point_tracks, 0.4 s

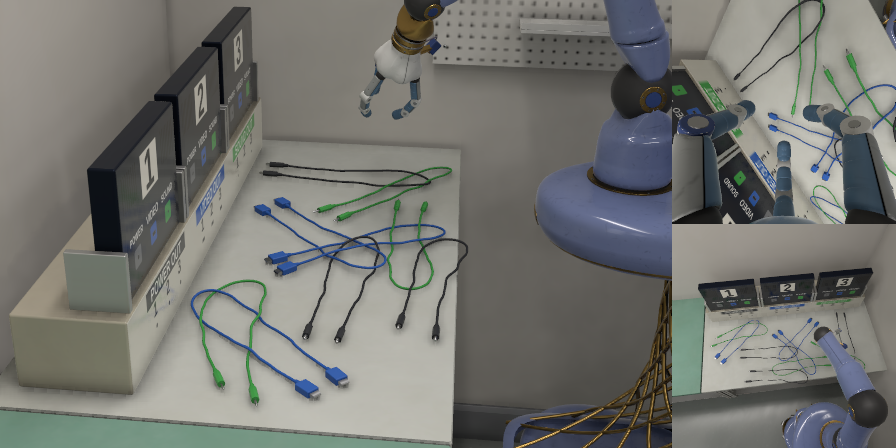R 84 -224 1957, -27 64 72, 19 77 -61, 59, tips 0 -45 147, 29 17 147, -29 17 147. Base. Camera 1645, 1 -91 -42
0: (400.1, 55.7, 1.871)
1: (375.4, 89.4, 1.981)
2: (384.4, 118.6, 1.933)
3: (0.000, -0.045, 0.147)
4: (0.029, 0.017, 0.147)
5: (-0.029, 0.017, 0.147)
base: (0.000, 0.000, 0.000)

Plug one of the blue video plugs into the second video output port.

0: (363.7, 101.2, 1.864)
1: (334.8, 126.4, 1.970)
2: (342.8, 151.5, 1.946)
3: (0.000, -0.029, 0.147)
4: (0.022, 0.013, 0.147)
5: (-0.023, 0.013, 0.147)
